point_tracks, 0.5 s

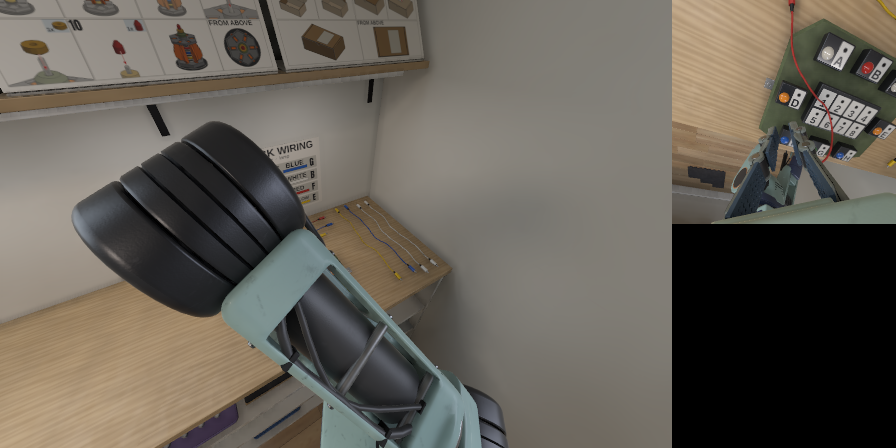R -211 198 599, 21 80 57, 41 -60 69, 21. Head 2 42. Camera 683, 0 -74 -67
0: (235.4, 266.1, 0.531)
1: (251.0, 303.4, 0.585)
2: (261.0, 290.7, 0.614)
head: (0.041, 0.733)

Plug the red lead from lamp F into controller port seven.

0: (237.0, 272.9, 0.516)
1: (237.9, 300.9, 0.591)
2: (250.7, 289.9, 0.616)
head: (0.041, 0.731)
